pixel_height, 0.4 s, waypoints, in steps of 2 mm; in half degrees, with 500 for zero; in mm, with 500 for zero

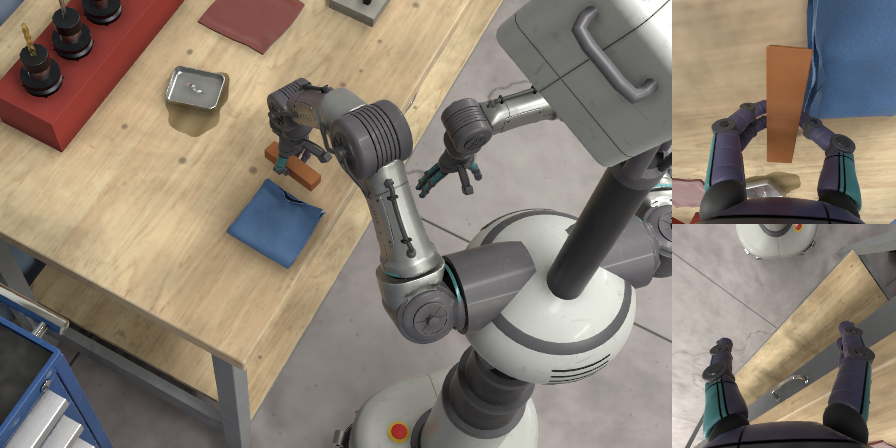R 262 1400 819, 1 100 1, -96 1 -29, 83, tips 0 -50 96, 8 49 97, -8 49 97. L 4 1380 834, 0 100 1, -64 0 -77, 19, tips 0 15 95, 8 -16 97, -8 -16 97. Camera 2334, 5 88 47, 100 -5 0

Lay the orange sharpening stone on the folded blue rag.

R449182467t500500500i500499500m500500500 L286183479499452500485t500478488i500519492m500519492
